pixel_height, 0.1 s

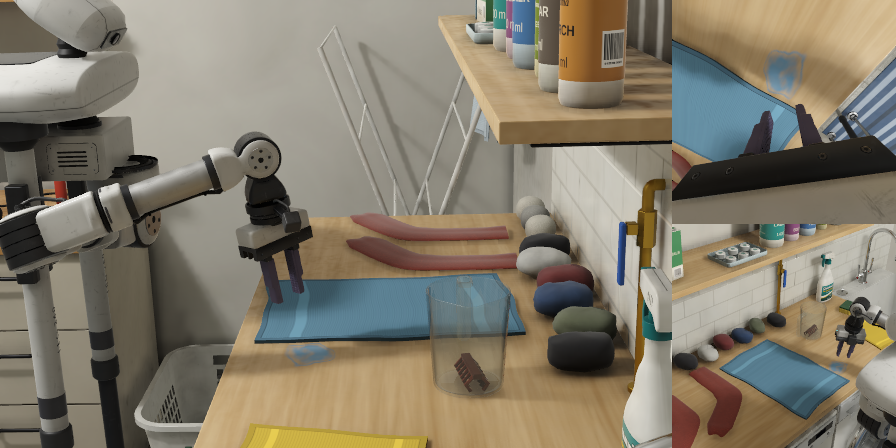R -98 529 1509, 15 99 3, -75 14 -64, 33. Camera 628, -1 27 96, 100 4 0

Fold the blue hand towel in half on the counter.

R264301073504493505500
